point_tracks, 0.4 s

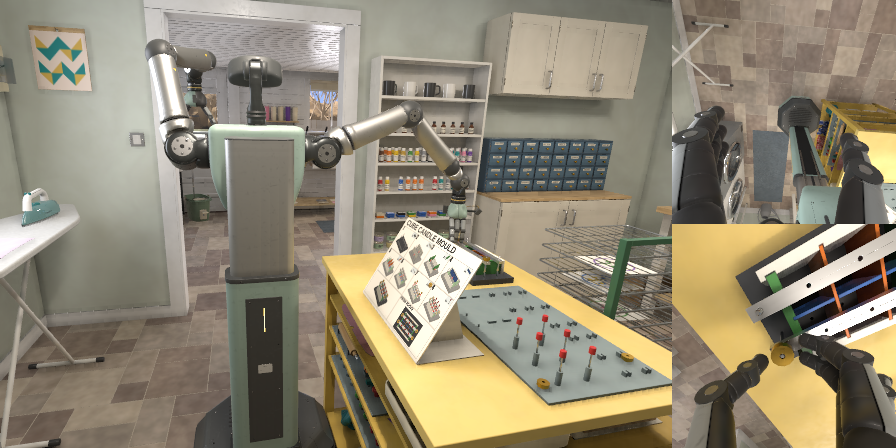R 497 55 1680, -2 97 24, -16 24 -96, 35, tips 0 -27 145, 23 25 146, 0 25 147, -23 102 129. L -596 -415 1719, -3 96 26, 97 -3 24, 126, tips 0 76 145, 23 -74 147, 0 -74 147, -23 -74 147. Base. Camera 1432, 3 -96 -26
0: (456.3, 208.1, 1.651)
1: (452.7, 234.4, 1.706)
2: (454.4, 237.9, 1.654)
3: (0.000, -0.027, 0.145)
4: (0.023, 0.025, 0.146)
5: (0.000, 0.025, 0.147)
6: (-0.023, 0.102, 0.129)
10: (194.4, 97.0, 1.687)
11: (213.9, 126.7, 1.736)
12: (178.1, 125.9, 1.701)
13: (0.000, 0.076, 0.145)
14: (0.023, -0.074, 0.147)
15: (0.000, -0.074, 0.147)
16: (-0.023, -0.074, 0.147)
base: (0.000, 0.000, 0.000)

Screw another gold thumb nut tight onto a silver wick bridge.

0: (456.5, 208.5, 1.646)
1: (449.1, 235.0, 1.698)
2: (459.1, 238.2, 1.653)
5: (0.000, 0.026, 0.147)
10: (194.5, 97.0, 1.687)
11: (214.0, 126.7, 1.736)
12: (178.1, 125.9, 1.701)
